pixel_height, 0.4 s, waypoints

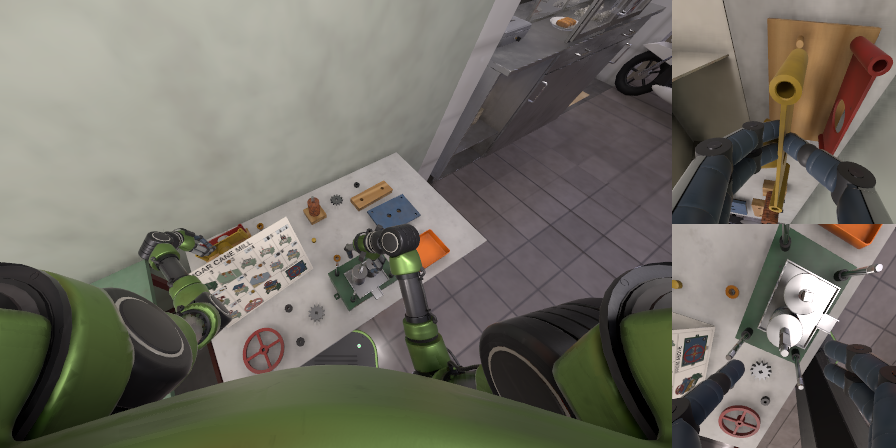R 91 732 277, -2 100 -2, 88 0 -47, 71, tips 0 -45 145, 12 44 147, -12 44 147. L -525 880 393, 38 92 14, -53 9 84, 0, tips 0 6 144, 12 -8 146, -12 -9 146. Base. Head 0 60. Camera 1024, 0 87 50, 100 0 0

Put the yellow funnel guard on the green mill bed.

R362260291500500500501t500500500i500500500m500501500 L204234291512528520500t500472482i500526485m500526484 B500500500 E500500
